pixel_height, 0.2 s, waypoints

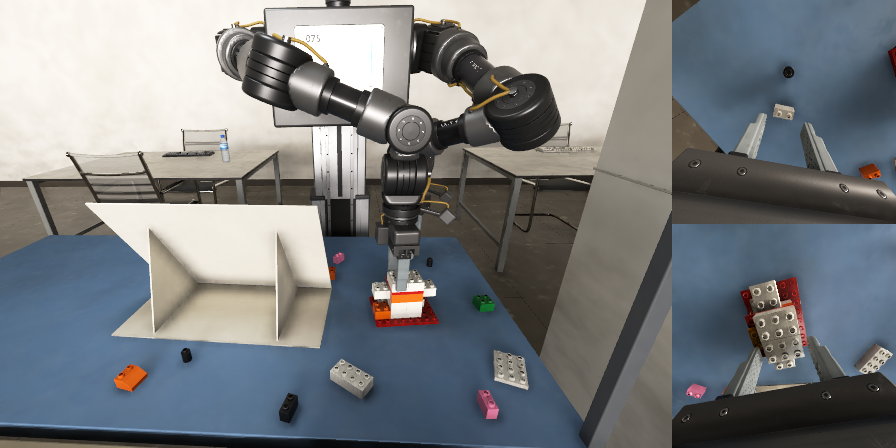R 116 341 544, 0 100 0, 6 0 -100, 60. L 194 370 778, -1 100 -1, -70 -1 -72, 47. Base. Camera 436, -1 38 92, 100 2 0

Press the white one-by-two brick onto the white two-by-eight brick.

R395270104500500500500 L409237066 B500500500
